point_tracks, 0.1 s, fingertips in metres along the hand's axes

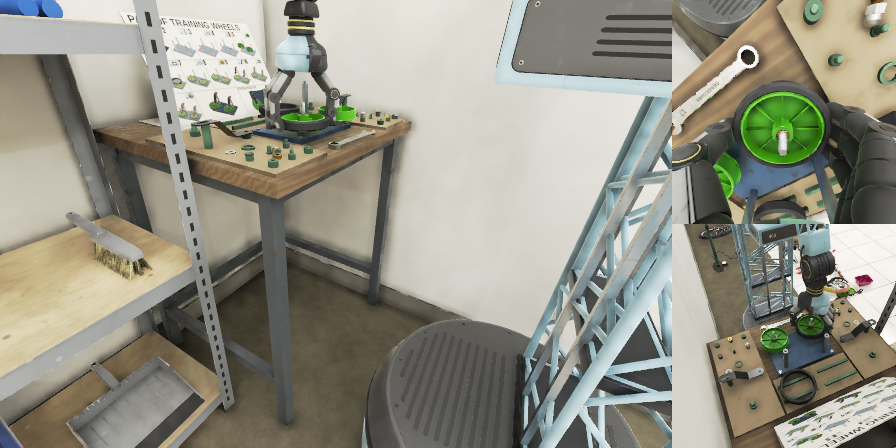R -82 -258 787, -4 87 49, -94 14 -32, 117, tips 0 -73 175, 30 61 178, 0 68 177, -30 61 178. Base. Camera 1012, 3 -87 -49
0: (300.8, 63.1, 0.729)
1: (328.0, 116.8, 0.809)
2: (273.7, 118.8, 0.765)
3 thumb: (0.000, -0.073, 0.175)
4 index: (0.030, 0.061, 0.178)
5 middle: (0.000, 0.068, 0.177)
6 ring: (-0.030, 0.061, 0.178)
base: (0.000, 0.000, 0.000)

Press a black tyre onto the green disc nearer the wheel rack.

0: (301.1, 64.7, 0.730)
1: (325.7, 118.2, 0.807)
2: (277.3, 120.2, 0.768)
3 thumb: (0.000, -0.048, 0.177)
4 index: (0.030, 0.049, 0.178)
5 middle: (0.000, 0.053, 0.178)
6 ring: (-0.030, 0.049, 0.178)
